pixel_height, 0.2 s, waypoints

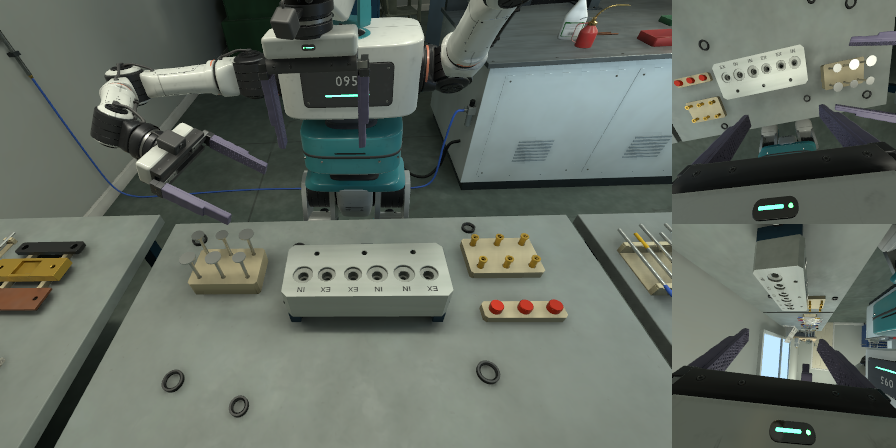R -196 364 464, 87 41 -27, 32 -6 94, 128. L -44 286 495, 0 100 0, -100 0 9, 128. Base. Camera 664, -5 71 71, 100 7 0

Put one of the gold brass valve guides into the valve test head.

R244201264485476530500 L321138378500500500500
